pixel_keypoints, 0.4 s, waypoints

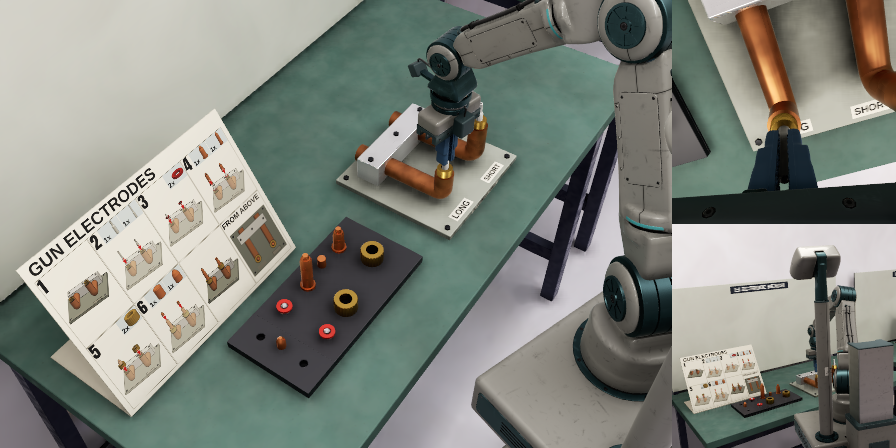R 197 -123 1478, 4 67 75, 75 -51 42, 6. Camera 1979, -3 -66 -75

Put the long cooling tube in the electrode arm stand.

R612319498600404496617386501
